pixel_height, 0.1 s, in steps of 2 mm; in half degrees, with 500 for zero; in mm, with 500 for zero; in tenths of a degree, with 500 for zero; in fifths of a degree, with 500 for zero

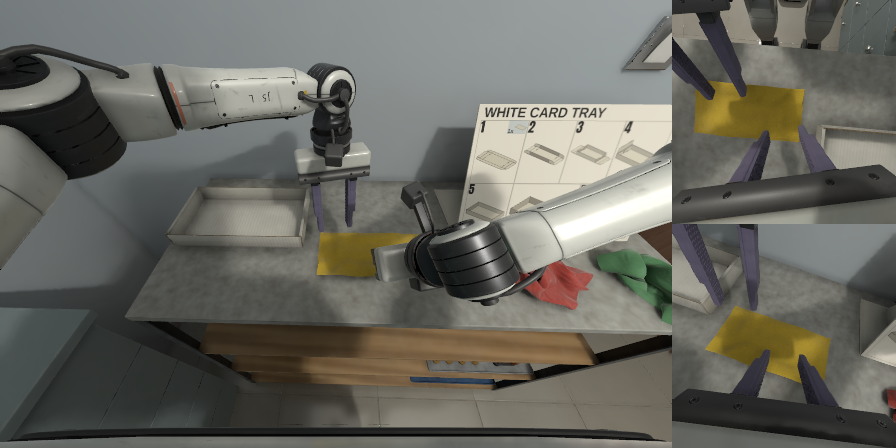R 114 400 265, -5 83 56, 99 -5 16, 52. L -3 380 340, 3 99 -13, -98 0 -21, 52. Base. Head 0 49. Camera 1352, 0 75 66, 100 0 0

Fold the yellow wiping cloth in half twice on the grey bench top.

R385257475508509503500 L340222484499511500500 B500500500 E501500
